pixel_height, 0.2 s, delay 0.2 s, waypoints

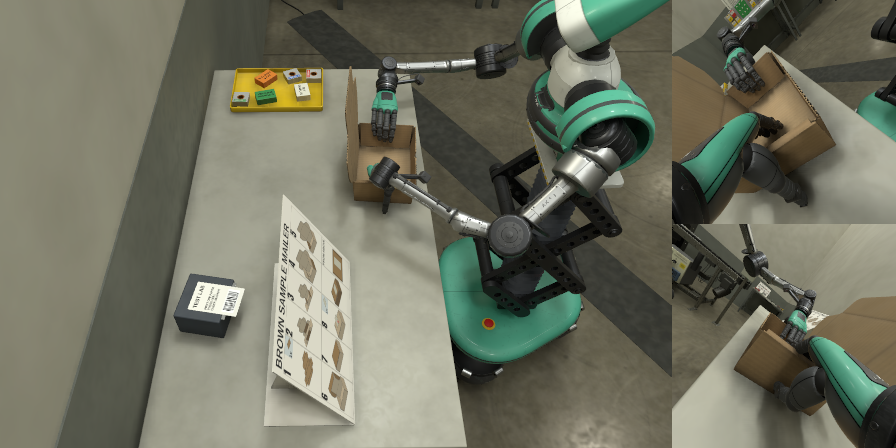R 157 1177 1306, -5 83 -55, -5 -56 -83, 19, tips 16 34 122, 21 69 125, 4 67 125, -13 69 121, -28 75 109. L 137 1193 1090, -1 100 3, -8 3 -100, 96, tips 15 13 123, 21 -106 124, 4 -105 125, -13 -107 122, -28 -105 102. Base. Camera 1208, 0 77 63, 100 0 0

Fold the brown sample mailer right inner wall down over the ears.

R387142008486501499486t501512497i500491497m501495498r500499500l501500500 L384196006497500499492t500499500i500500500m501514503r500500500l500499500 B500500500
